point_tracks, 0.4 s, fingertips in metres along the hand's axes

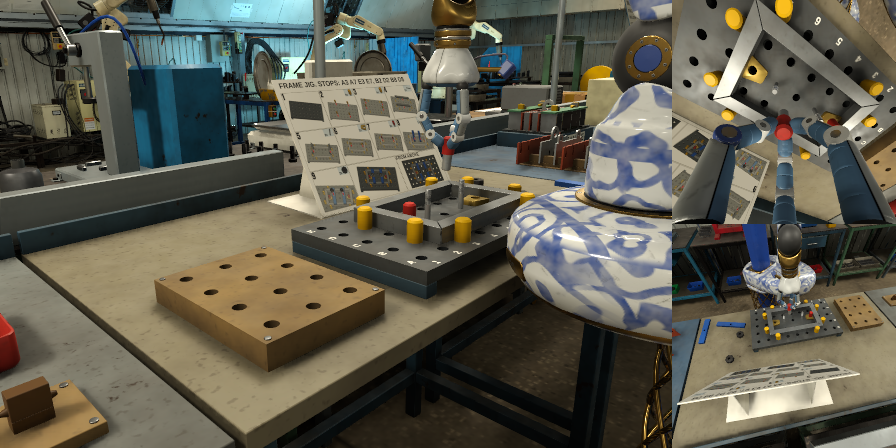R 193 -146 911, 1 96 29, -66 23 -72, 13, tips 0 -16 147, 13 8 147, -10 7 145. Base. Camera 298, -2 -96 -29
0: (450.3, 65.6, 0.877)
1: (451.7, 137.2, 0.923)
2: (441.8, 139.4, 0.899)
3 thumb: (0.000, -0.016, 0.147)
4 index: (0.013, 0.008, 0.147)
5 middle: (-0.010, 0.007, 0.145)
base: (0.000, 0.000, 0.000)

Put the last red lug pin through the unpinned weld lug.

0: (474.1, 66.6, 0.911)
1: (473.9, 135.9, 0.953)
2: (467.8, 137.2, 0.939)
3 thumb: (0.000, 0.006, 0.134)
4 index: (-0.012, -0.012, 0.127)
5 middle: (0.008, -0.009, 0.131)
